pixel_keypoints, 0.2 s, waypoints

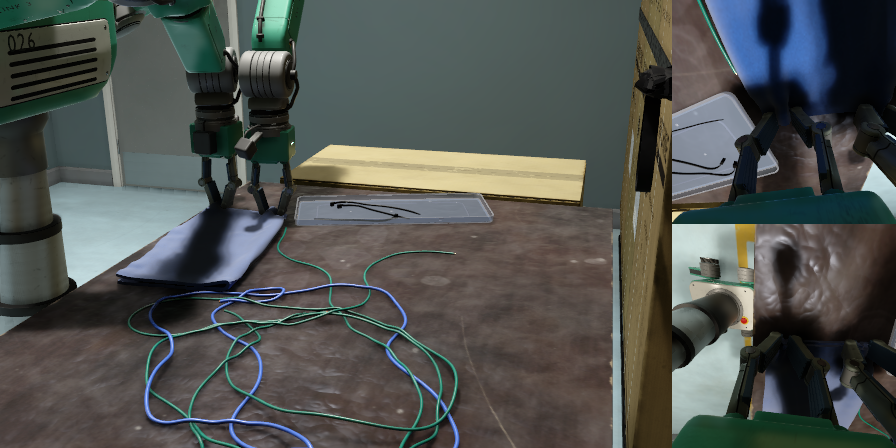R -193 -39 1287, 2 95 32, 92 11 -38, 8. L -104 -27 1262, 2 95 32, -98 -4 17, 17. Base. Camera 396, -2 -95 -32

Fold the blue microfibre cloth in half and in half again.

R380359500379463500390465501 L434371500430476500444477502
